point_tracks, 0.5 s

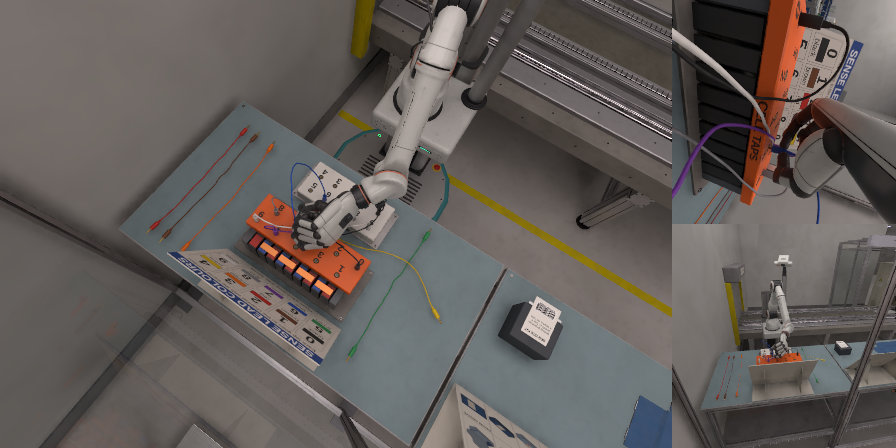R -120 0 1015, -90 -8 43, -24 91 -34, 0, tips 23 51 154, 29 77 157, 9 64 89, -14 61 80, -31 59 72. Base. Camera 1113, 5 -35 -94
0: (330.4, 226.5, 0.964)
1: (292.0, 219.6, 1.019)
2: (289.9, 226.2, 1.012)
3: (0.023, 0.051, 0.154)
4: (0.029, 0.077, 0.157)
5: (0.009, 0.064, 0.089)
6: (-0.014, 0.061, 0.080)
7: (-0.031, 0.059, 0.072)
base: (0.000, 0.000, 0.000)

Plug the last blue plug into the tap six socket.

0: (330.7, 228.0, 0.982)
1: (293.1, 221.2, 1.037)
2: (291.0, 227.7, 1.031)
3: (0.027, 0.068, 0.146)
4: (0.029, 0.060, 0.146)
6: (-0.014, 0.061, 0.079)
